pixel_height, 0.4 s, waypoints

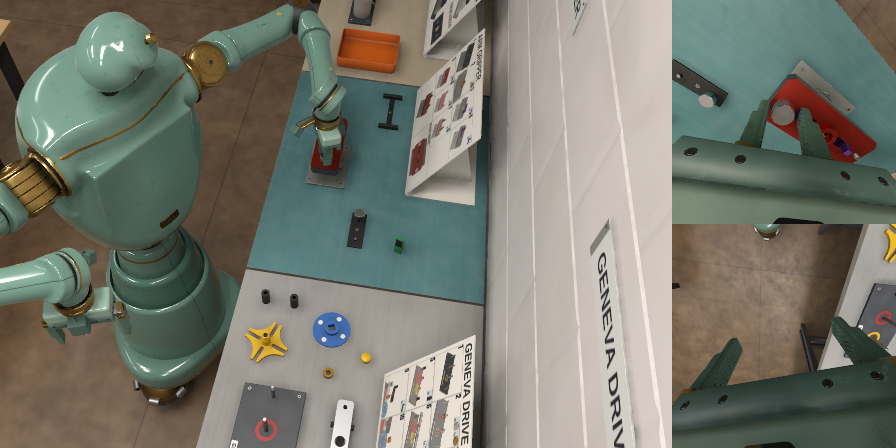R -410 1129 536, 0 100 0, 98 0 18, 110. L 22 1273 1120, 0 100 0, -28 0 96, 35. Base. Camera 1407, 3 82 58, 100 -4 0

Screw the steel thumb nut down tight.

R093331278 L324154133500511500465 B500500500
